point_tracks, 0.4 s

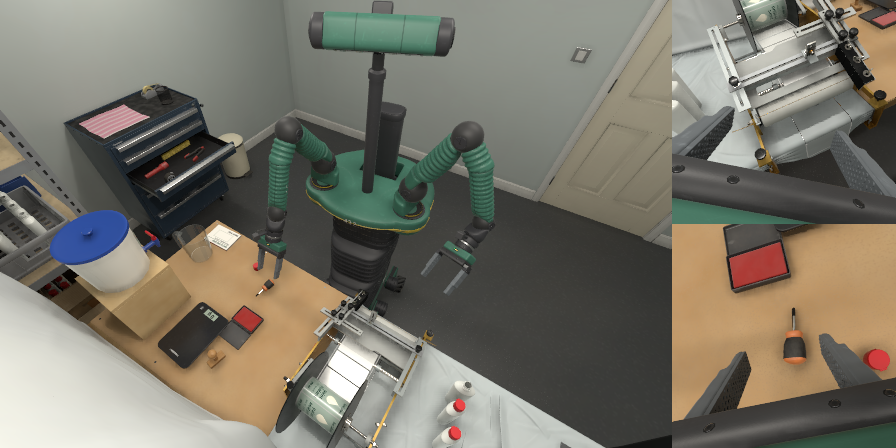R -278 192 1290, -20 91 37, -83 -36 43, 79. L 349 202 1098, -61 79 6, -40 -38 83, 110. Base. Camera 1326, -1 -67 -74
0: (271.2, 244.0, 1.246)
1: (276.4, 275.0, 1.268)
2: (258.7, 264.8, 1.311)
10: (456.5, 253.9, 1.090)
11: (423.0, 271.5, 1.152)
12: (448.0, 291.2, 1.044)
base: (0.000, 0.000, 0.000)

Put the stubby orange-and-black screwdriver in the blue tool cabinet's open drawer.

0: (277.2, 246.1, 1.245)
1: (279.3, 276.1, 1.280)
2: (264.6, 262.2, 1.327)
10: (456.7, 254.0, 1.091)
11: (423.2, 271.6, 1.153)
12: (448.1, 291.3, 1.044)
